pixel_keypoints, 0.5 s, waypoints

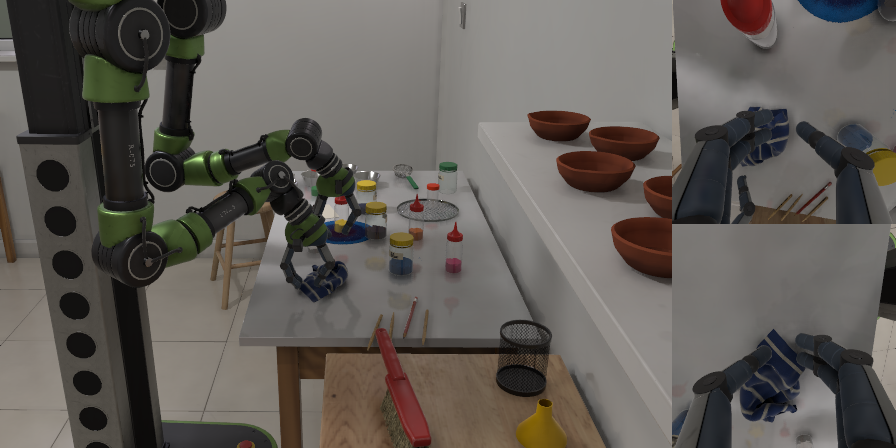R -62 122 1529, 1 93 38, -99 -3 11, 26, tips 0 -22 145, 12 21 147, -12 21 147. L 0 12 1668, 1 93 36, 98 -8 17, 25, tips 0 22 146, 12 -21 147, -12 -20 146. Base. Camera 728, -1 -93 -37

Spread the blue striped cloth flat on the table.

R479510514488587510473582517t500502500i500498500m500499500 L499435500510505500489507500t500500500i500500500m500499500 B500500500
